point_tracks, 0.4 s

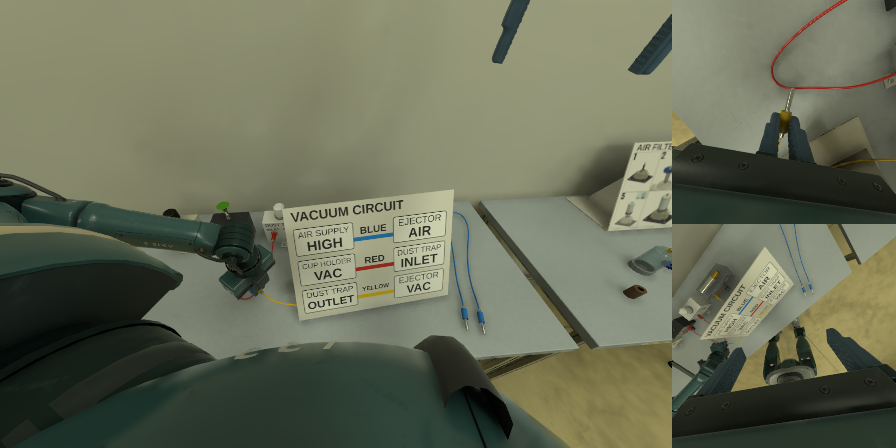R 234 -171 223, 0 70 72, 92 29 -28, 110. L -201 163 571, -9 62 78, 56 -61 55, 13. Base. Head 24 46. Camera 603, 0 -70 -72
0: (717.2, -192.9, 0.137)
1: (496.7, 47.1, 0.241)
2: (655.8, 56.9, 0.205)
10: (245.7, 264.4, 0.478)
11: (260.8, 282.0, 0.580)
12: (251.1, 291.9, 0.562)
base: (0.000, 0.000, 0.000)
head: (0.415, 0.799)

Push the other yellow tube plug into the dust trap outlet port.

0: (715.6, -191.4, 0.137)
1: (496.2, 47.5, 0.242)
2: (654.9, 57.3, 0.205)
10: (258.0, 229.6, 0.536)
11: (279.6, 252.9, 0.631)
12: (274.4, 258.1, 0.623)
head: (0.414, 0.797)
